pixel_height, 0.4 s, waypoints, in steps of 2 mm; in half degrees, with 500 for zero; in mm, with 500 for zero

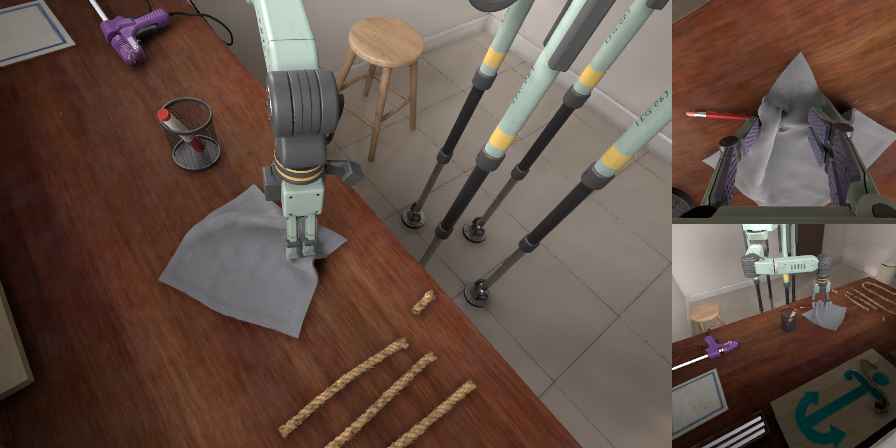R -9 535 328, 0 100 -3, 19 -3 -98, 62. Camera 1312, 8 84 54, 100 -10 0

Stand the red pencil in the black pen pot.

R299232387500505499510
